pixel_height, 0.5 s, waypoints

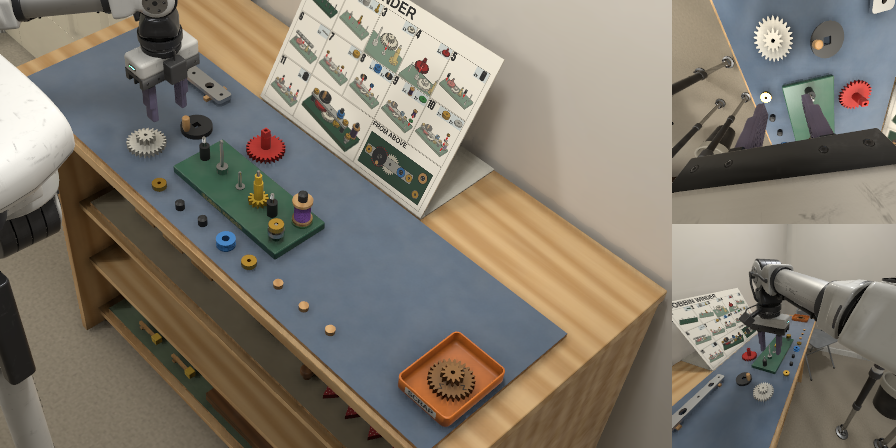R -223 1092 1305, 0 100 0, 73 0 68, 46. Base. Camera 1235, 4 72 69, 100 -5 0

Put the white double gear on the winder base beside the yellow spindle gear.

R141107096500500500500
